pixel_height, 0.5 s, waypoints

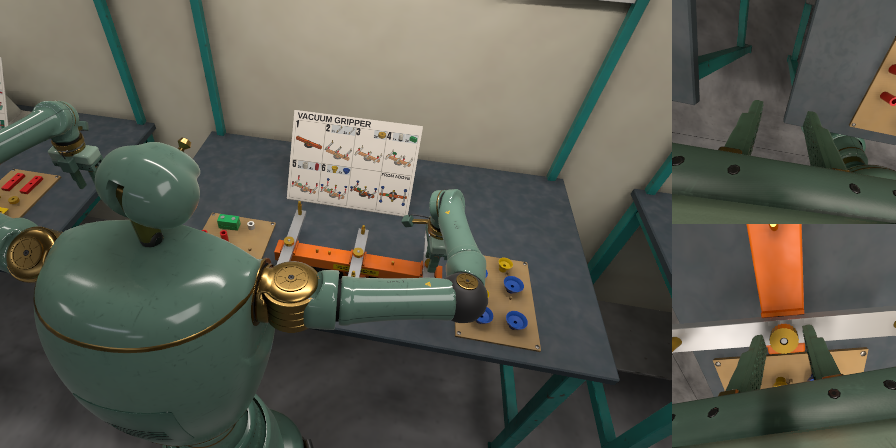R 285 904 732, 0 100 0, 5 0 100, 40. L -640 777 872, 0 100 0, 98 0 -18, 45. Base. Camera 1019, 2 72 69, 100 -3 0

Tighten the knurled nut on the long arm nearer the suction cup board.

R430260115501364500500 L090184242 B500500500
